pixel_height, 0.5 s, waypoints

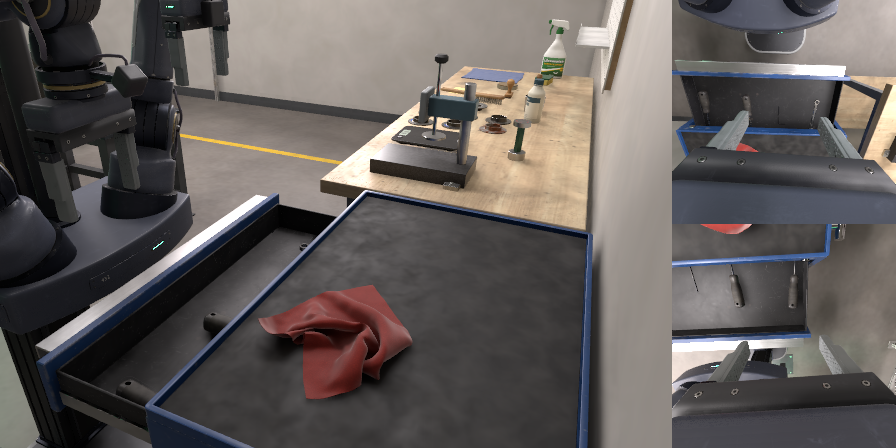R -282 259 570, 1 100 0, -38 0 -93, 91. L -223 177 890, 1 100 -1, 47 1 88, 91. Camera 572, 1 46 89, 100 -1 0

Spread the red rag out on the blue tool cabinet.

R176241269498479492465 L255128322494530494464
